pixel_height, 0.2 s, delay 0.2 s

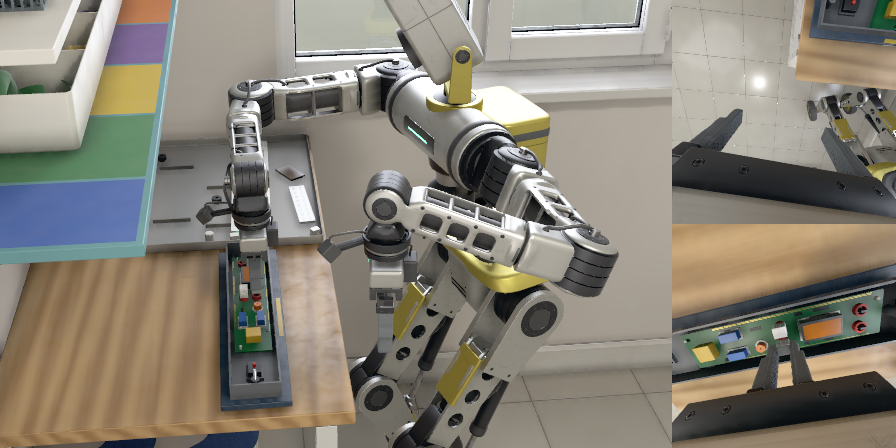R -153 1009 1523, 1 100 0, -11 0 99, 17. L 68 876 1212, 0 100 0, 4 0 100, 110. Base. Camera 1075, 0 51 86, 100 1 0

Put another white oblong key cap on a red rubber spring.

R255279065500500500483 L384319199 B500500500
